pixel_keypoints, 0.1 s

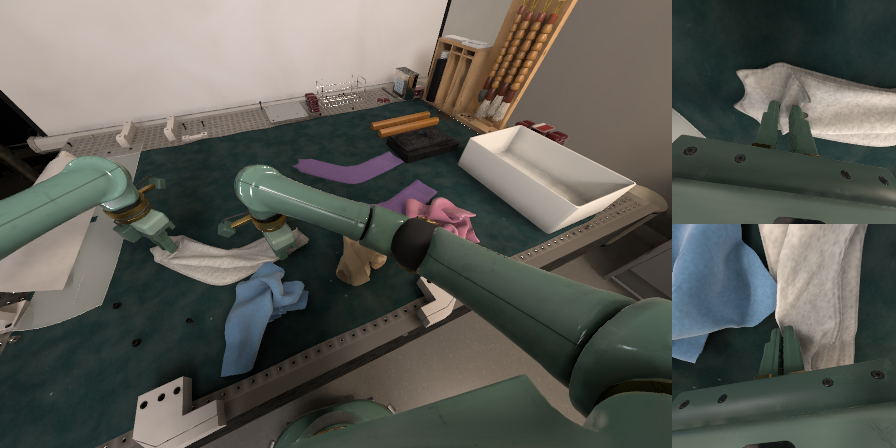R -133 71 551, 0 65 76, -57 -63 53, 2. L -421 55 559, 0 65 76, 93 28 -23, 14. Base. Camera 1290, 0 -65 -76

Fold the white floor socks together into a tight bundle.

R435494500449550491441533509 L300483507339536504326528507
